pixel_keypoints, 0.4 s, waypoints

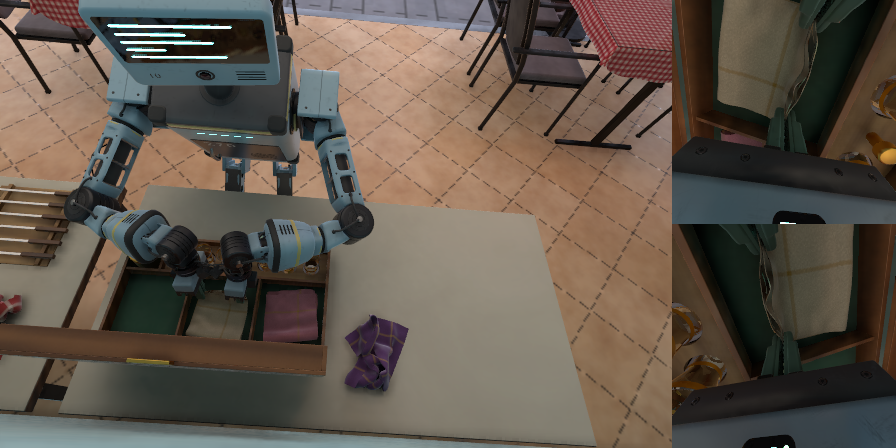R -375 194 981, 0 69 72, -4 72 -69, 3. L -265 205 982, -15 68 72, 4 -72 69, 3. Base. Camera 1022, 6 -50 -86

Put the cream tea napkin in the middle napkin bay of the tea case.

R353565501367598501365605508 L402573502405603503405610509 B500500500
